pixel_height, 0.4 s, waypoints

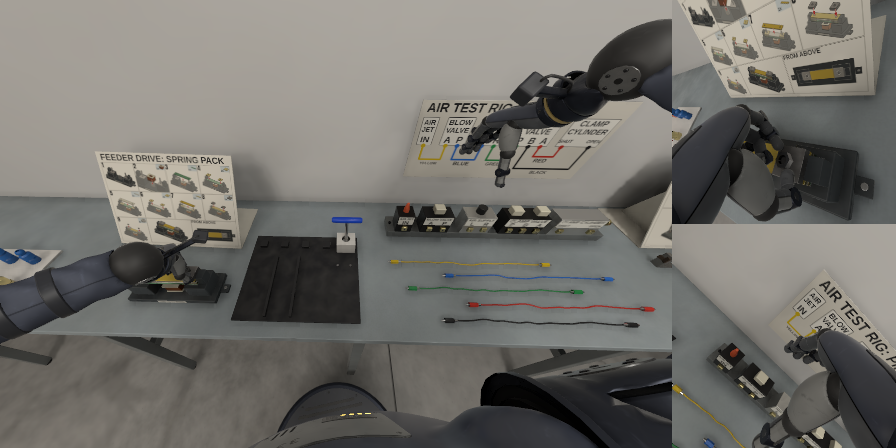R 301 263 400, 0 100 0, -18 0 98, 96, tips 15 -12 123, 21 106 124, 4 106 125, -13 107 122, -28 104 102. L -395 529 299, 1 100 1, 63 0 -78, 13, tips 17 -27 106, 18 -66 107, 6 -43 74, -10 -41 66, -21 -39 60. Base. Camera 620, 0 75 66, 100 0 0

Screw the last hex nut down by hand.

R481163358t500500500 L186271091499441501492t500495500i500507501m500500500r500500500l500500500 B500500499
